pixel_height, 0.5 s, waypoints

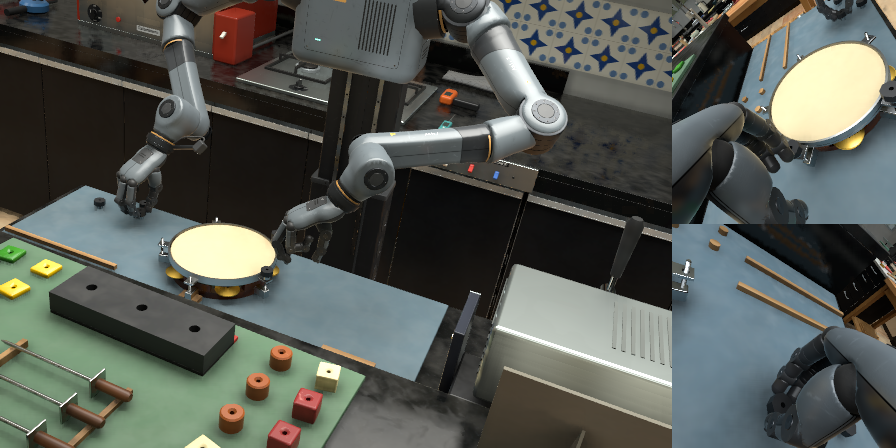R -326 772 1373, 1 100 0, -68 1 -73, 19, tips 17 29 123, 25 64 124, 6 65 124, -13 40 65. L 32 697 1138, 1 100 -1, 100 -1 7, 39, tips 17 -19 123, 26 -74 125, 6 -74 124, -13 -41 67. Base. Camera 815, 7 48 88, 99 -14 0

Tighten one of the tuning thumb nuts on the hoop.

R161186109500500500485t501508498i500497499m500494499r500500494 L267258097502548500501t500501500i500500500m500500500r500500500 B500500500
